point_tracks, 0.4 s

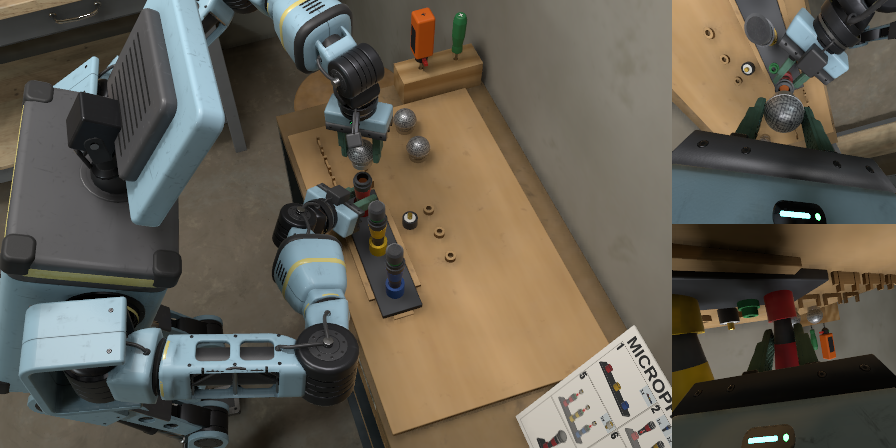R 55 -57 1502, 63 -31 71, -74 -53 42, 28. L 47 -133 1384, 7 55 83, -95 -22 23, 50. Base. Camera 1291, -6 -56 -83
0: (324.4, 212.7, 1.417)
1: (371.5, 200.8, 1.492)
2: (353.7, 188.7, 1.512)
10: (357.4, 106.9, 1.285)
11: (342.4, 147.4, 1.392)
12: (378.4, 154.9, 1.376)
base: (0.000, 0.000, 0.000)

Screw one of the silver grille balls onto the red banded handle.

0: (324.9, 213.1, 1.417)
1: (366.9, 197.8, 1.498)
2: (359.4, 192.7, 1.507)
10: (357.0, 116.2, 1.287)
11: (344.4, 156.5, 1.393)
12: (375.3, 163.1, 1.379)
